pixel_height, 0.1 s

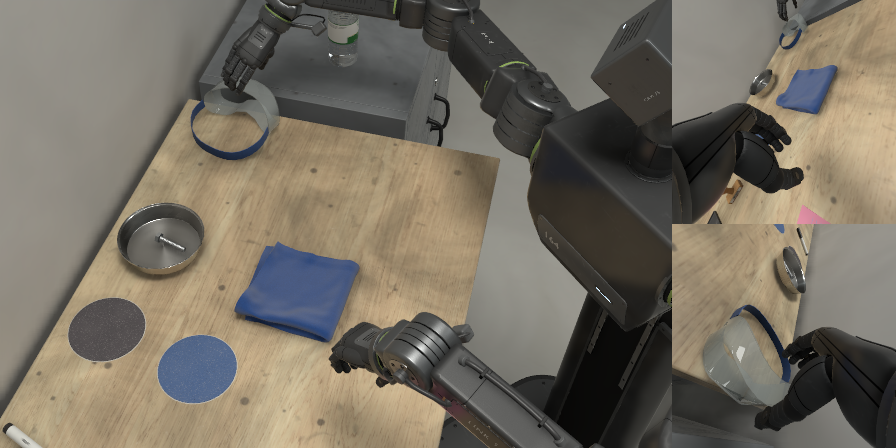R -166 1077 1307, -30 94 19, -52 1 -85, 70, tips 12 -2 104, 17 81 106, 3 80 106, -11 81 102, -23 81 89. L 47 1004 606, 0 100 0, 64 0 -77, 30, tips 13 -18 104, 18 -61 105, 3 -61 105, -10 -61 102, -23 -63 92. Camera 1175, 0 76 65, 100 0 0

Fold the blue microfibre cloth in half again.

R251089097499485498490t500508500i500493500m500492500r500492500l500493502 L369369171t500500500i500501500r500500500l500500500
